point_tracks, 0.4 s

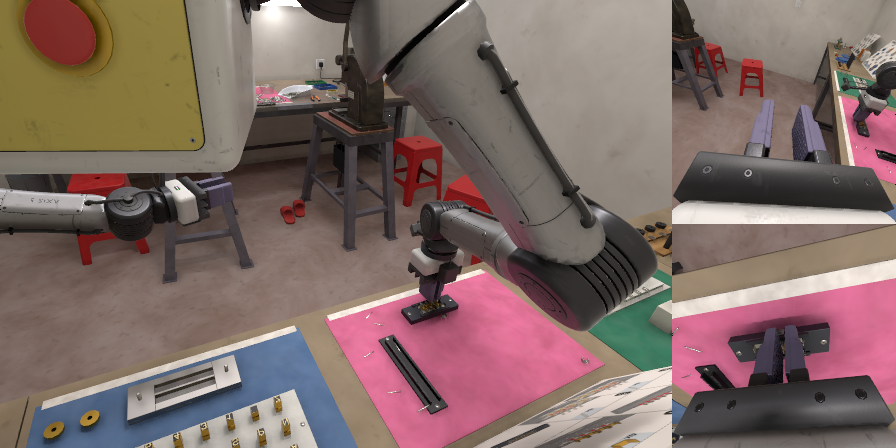R 199 142 795, -3 86 50, 91 -18 38, 7. L -230 -69 761, 77 -30 56, 64 41 -65, 24. Base. Camera 554, 3 -86 -51
0: (438.8, 242.7, 0.734)
1: (423.7, 291.8, 0.790)
2: (434.2, 288.5, 0.800)
10: (160.5, 205.1, 0.693)
11: (226.4, 192.6, 0.746)
12: (216.9, 185.1, 0.775)
base: (0.000, 0.000, 0.000)

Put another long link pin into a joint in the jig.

0: (434.5, 239.6, 0.745)
1: (420.2, 288.1, 0.801)
2: (429.9, 285.1, 0.811)
10: (160.5, 205.0, 0.693)
11: (226.4, 192.5, 0.747)
12: (216.9, 185.0, 0.775)
